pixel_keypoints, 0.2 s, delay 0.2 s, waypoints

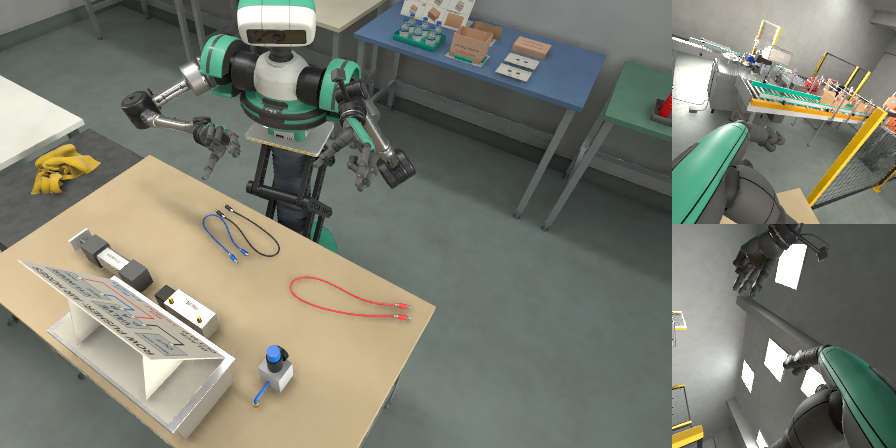R -281 -146 1045, 2 79 -61, 73 -43 -53, 96, tips 15 -12 123, 24 105 124, 6 106 125, -10 40 66, -22 39 59. L 6 -110 934, -55 82 -16, -77 -43 47, 96, tips 15 12 123, 23 -106 124, 6 -106 125, -10 -40 66, -21 -39 59. Base. Camera 1184, 4 -67 -74

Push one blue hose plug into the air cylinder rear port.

R372410534382476624369476584t500500500i499500500m500500500r500500500l500500500 L531357501482408500523438500t500500500i500500500m500500500r500500500l499500500 B500500500
